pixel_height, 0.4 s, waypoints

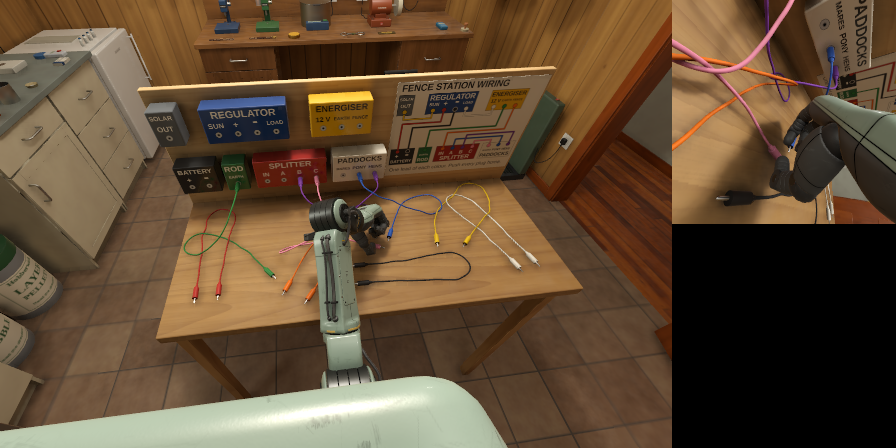R 113 663 525, 49 86 -13, 25 0 97, 11, tips 22 35 129, 23 77 131, 8 53 89, -14 48 80. Base. Head 83 48. Camera 682, 0 74 67, 100 0 0

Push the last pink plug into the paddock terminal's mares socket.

R374245001501500501501t500500500i500500500m500500499r500500500 B500500500
